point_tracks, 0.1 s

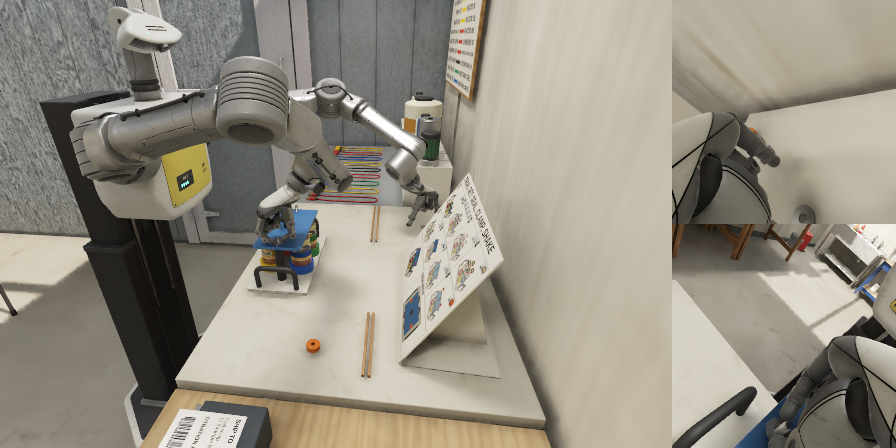R -148 44 921, 2 89 46, -98 11 -16, 6, tips 17 35 123, 18 66 123, 7 49 68, -11 46 61. L 300 -17 1224, 3 89 46, -85 26 -46, 73, tips 9 10 133, 17 -112 134, 6 -47 81, -11 -43 71. Base. Camera 583, -2 -89 -46
0: (272.1, 197.0, 0.866)
1: (282.1, 239.7, 0.923)
2: (271.7, 240.9, 0.919)
3: (0.017, 0.035, 0.123)
4: (0.018, 0.066, 0.123)
5: (0.007, 0.049, 0.068)
6: (-0.011, 0.046, 0.061)
10: (426.6, 184.9, 1.169)
11: (413.2, 221.5, 1.203)
12: (433.3, 214.5, 1.246)
13: (0.009, 0.010, 0.133)
14: (0.017, -0.112, 0.134)
15: (0.006, -0.047, 0.081)
16: (-0.011, -0.043, 0.071)
base: (0.000, 0.000, 0.000)

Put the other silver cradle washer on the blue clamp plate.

0: (272.1, 196.9, 0.866)
1: (280.8, 239.8, 0.922)
2: (272.9, 240.8, 0.919)
3: (0.017, 0.042, 0.119)
4: (0.019, 0.059, 0.120)
6: (-0.011, 0.047, 0.061)
10: (426.7, 184.9, 1.169)
11: (413.6, 221.4, 1.204)
12: (432.9, 214.7, 1.245)
13: (0.009, 0.007, 0.134)
14: (0.016, -0.105, 0.135)
15: (0.007, -0.048, 0.081)
16: (-0.011, -0.044, 0.071)
